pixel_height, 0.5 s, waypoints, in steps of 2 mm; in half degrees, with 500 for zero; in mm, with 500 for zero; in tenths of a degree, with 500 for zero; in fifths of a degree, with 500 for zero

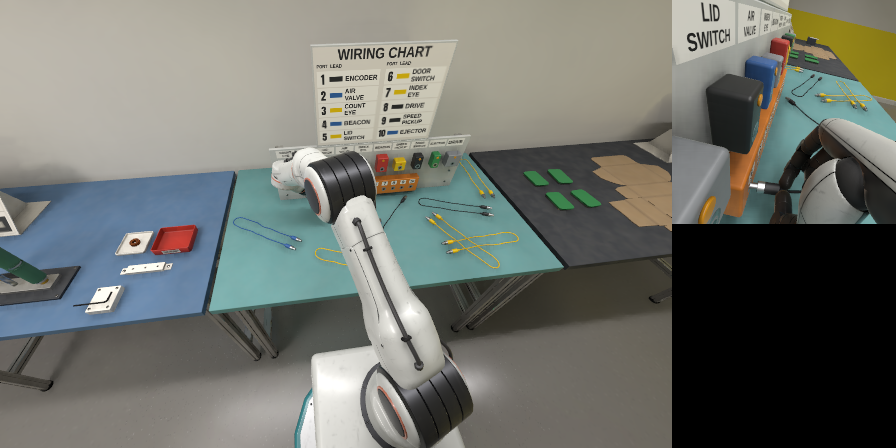R -19 710 738, 2 93 38, 100 0 -3, 0, tips 24 53 155, 27 77 157, 10 64 89, -15 61 79, -31 59 72. Base. Head -8 49. Camera 1594, 0 75 66, 100 0 0

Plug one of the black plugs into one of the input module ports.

R330203440500500500501t501506497i500493497m500500500r500500500l501499500 B500500500 E501500
